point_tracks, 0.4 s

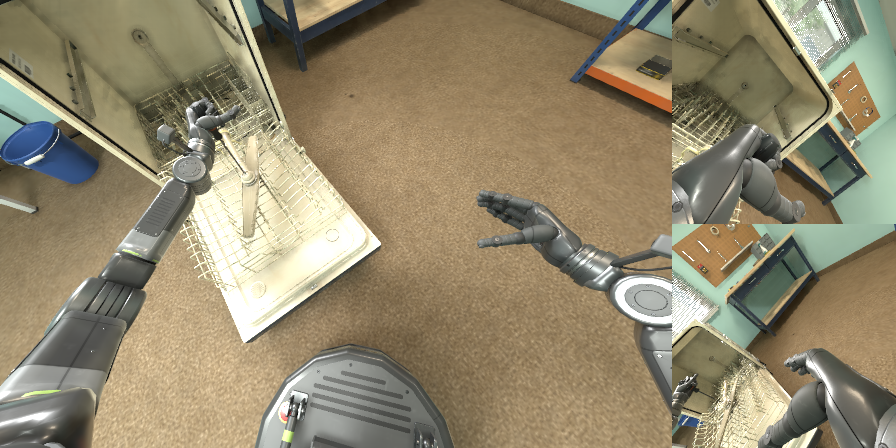R 293 -12 439, -90 -12 42, 33 -81 49, 96, tips 15 -12 123, 21 106 124, 4 106 125, -13 107 122, -28 104 102. L -295 -320 583, 62 -75 26, 79 57 -24, 23, tips 13 0 123, 20 -38 66, 6 -38 67, -9 -26 74, -18 -26 76. Camera 800, -11 -41 -91
0: (565.7, 224.3, 0.389)
1: (483.9, 242.1, 0.411)
2: (484.4, 194.9, 0.468)
3: (0.015, -0.012, 0.123)
4: (0.021, 0.106, 0.124)
5: (0.004, 0.106, 0.125)
6: (-0.013, 0.107, 0.122)
7: (-0.028, 0.104, 0.102)
10: (185.6, 129.5, 0.552)
11: (227.4, 103.8, 0.578)
12: (216.4, 96.6, 0.588)
13: (0.013, 0.000, 0.123)
14: (0.020, -0.038, 0.066)
15: (0.006, -0.038, 0.067)
16: (-0.009, -0.026, 0.074)
17: (-0.018, -0.026, 0.076)

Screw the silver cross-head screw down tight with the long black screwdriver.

0: (565.7, 224.5, 0.389)
1: (484.0, 242.3, 0.411)
2: (484.4, 195.1, 0.468)
10: (186.5, 129.9, 0.555)
11: (228.5, 104.4, 0.580)
12: (216.8, 96.8, 0.591)
13: (0.013, 0.000, 0.124)
14: (0.020, -0.041, 0.063)
15: (0.006, -0.040, 0.065)
16: (-0.009, -0.026, 0.075)
17: (-0.015, -0.026, 0.075)
